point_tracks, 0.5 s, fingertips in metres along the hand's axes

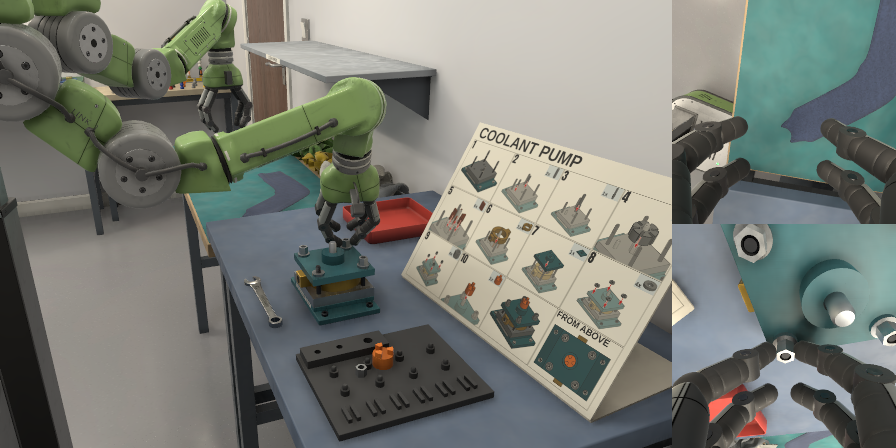R 16 14 993, -5 72 69, -99 7 -14, 12, tips 18 -13 146, 18 15 147, -18 13 146, -18 -13 146. L -276 -252 1447, 1 93 38, 86 -20 47, 55, tips 19 35 146, 18 -36 146, -18 -35 147, -18 35 146. Base. Camera 481, -1 -93 -38
0: (349.0, 177.0, 0.910)
1: (353.3, 230.2, 0.995)
2: (335.2, 231.5, 0.990)
3 thumb: (0.018, -0.013, 0.146)
4 index: (0.018, 0.015, 0.147)
5 middle: (-0.018, 0.013, 0.146)
6 ring: (-0.018, -0.013, 0.146)
10: (221.3, 74.3, 1.401)
11: (239.3, 121.3, 1.464)
12: (211.2, 124.9, 1.429)
13 thumb: (0.019, 0.035, 0.146)
14 index: (0.018, -0.036, 0.146)
15 middle: (-0.018, -0.035, 0.147)
16 ring: (-0.018, 0.035, 0.146)
base: (0.000, 0.000, 0.000)

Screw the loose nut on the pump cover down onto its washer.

0: (343.8, 177.3, 0.909)
1: (352.0, 231.1, 0.992)
2: (340.5, 230.8, 0.994)
3 thumb: (0.018, 0.002, 0.139)
4 index: (0.018, -0.008, 0.137)
5 middle: (-0.018, -0.008, 0.137)
6 ring: (-0.018, 0.007, 0.137)
10: (221.2, 74.2, 1.401)
11: (239.2, 121.2, 1.464)
12: (211.1, 124.8, 1.429)
